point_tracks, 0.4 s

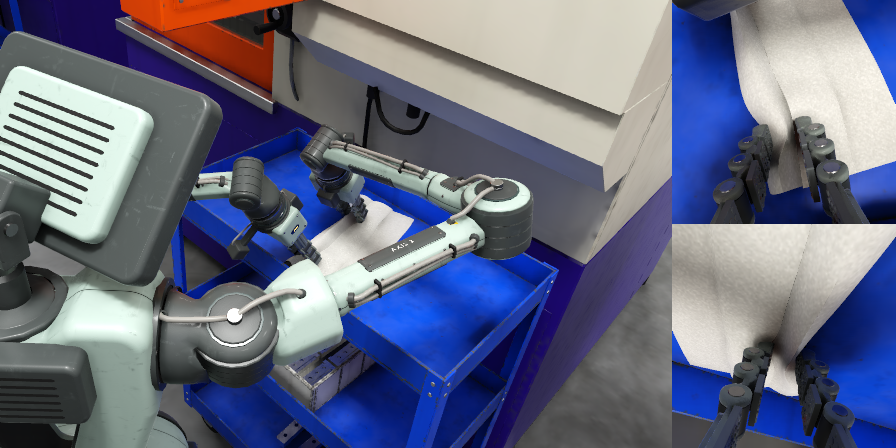R 33 -23 1208, 23 41 88, -86 -34 38, 22. L -55 53 1090, 31 46 83, 76 41 -51, 23. Camera 1450, 10 -80 -60
0: (338.3, 182.9, 1.101)
1: (361.2, 214.8, 1.199)
2: (342.6, 207.6, 1.216)
10: (278.9, 222.0, 0.990)
11: (313.4, 258.1, 1.079)
12: (295.9, 247.7, 1.101)

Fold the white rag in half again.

0: (344.8, 187.4, 1.102)
1: (363.1, 218.2, 1.202)
2: (351.0, 213.5, 1.212)
10: (284.5, 227.2, 0.989)
11: (314.6, 261.5, 1.083)
12: (303.0, 254.3, 1.097)
